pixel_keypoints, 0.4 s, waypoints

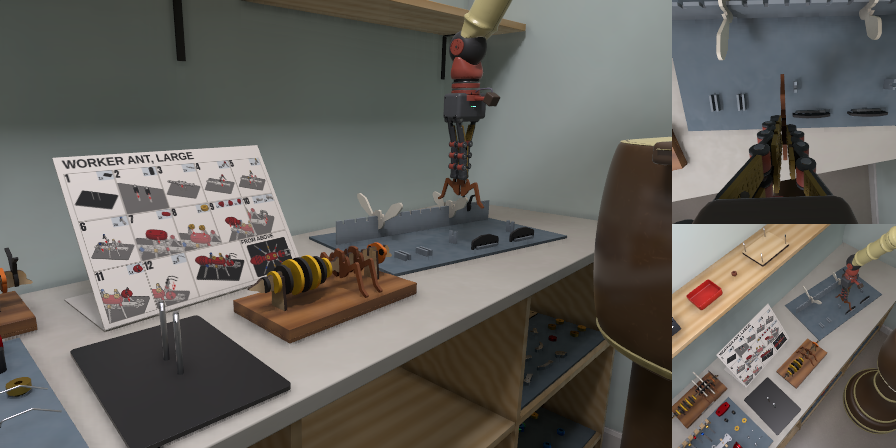R 299 -126 1155, 1 97 23, 84 -14 53, 5. Base. Camera 338, 0 -97 -23

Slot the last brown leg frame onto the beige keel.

R592348390587435392592433391 B500500500
